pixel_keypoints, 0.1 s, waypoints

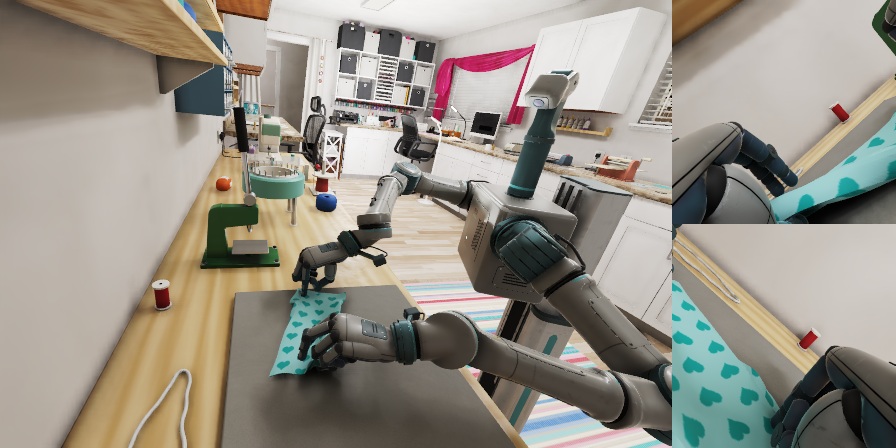R -71 156 688, -38 89 25, -86 -25 -44, 0, tips 22 45 80, 18 50 119, 6 36 87, -8 31 78, -20 32 71. L -36 220 498, -72 64 27, 69 67 26, 25, tips 15 -28 122, 24 -67 123, 6 -68 123, -9 -31 78, -18 -32 70. Camera 431, 11 -92 -37

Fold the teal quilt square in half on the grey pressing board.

R488532499472601499464599499t501501500i499499500m500500501r500500501l501501500 L530632508488704509467680507t500500500i500500500m500500500r500500499l500500500
